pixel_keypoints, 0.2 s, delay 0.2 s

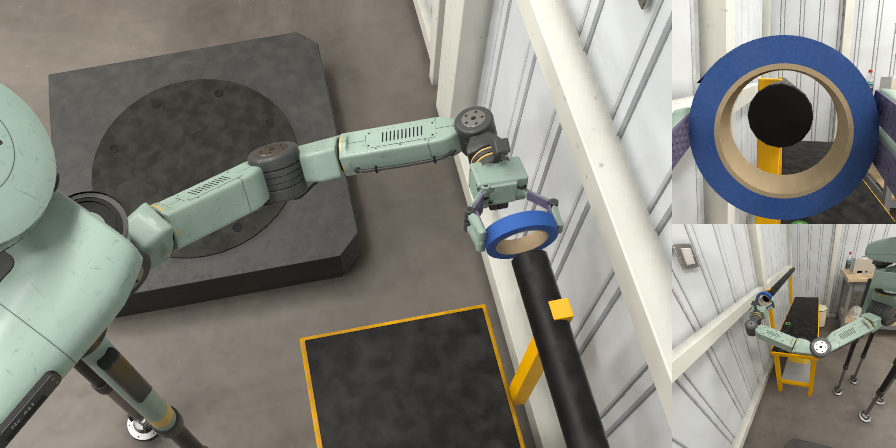R 285 16 1306, 16 71 -68, -98 16 -7, 111. Camera 2206, -5 -46 -89

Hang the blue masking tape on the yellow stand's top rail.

R670470484731543483655562484
